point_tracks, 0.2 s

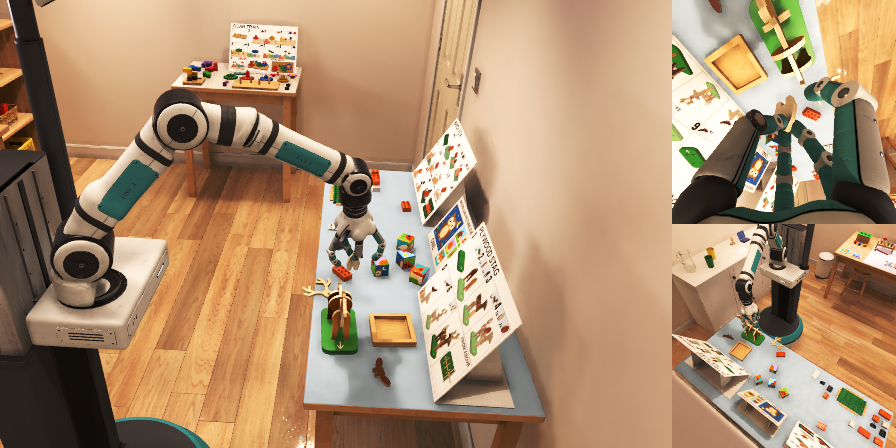R 49 79 1447, 2 74 67, -19 -65 73, 8, tips 0 -6 145, 48 -16 147, 8 12 150, -8 13 149, -48 -15 147. Base. Camera 1048, 5 -85 -52
0: (354.1, 218.9, 1.367)
1: (355.2, 257.3, 1.437)
2: (352.9, 249.8, 1.457)
3: (0.000, -0.006, 0.145)
4: (0.048, -0.016, 0.147)
5: (0.008, 0.012, 0.150)
6: (-0.008, 0.013, 0.149)
7: (-0.048, -0.015, 0.147)
base: (0.000, 0.000, 0.000)

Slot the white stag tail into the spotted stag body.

0: (347.4, 232.1, 1.371)
1: (345.2, 263.8, 1.457)
2: (344.4, 257.6, 1.470)
3: (0.000, -0.001, 0.142)
5: (0.005, 0.005, 0.146)
6: (-0.007, 0.008, 0.147)
7: (-0.049, -0.016, 0.147)
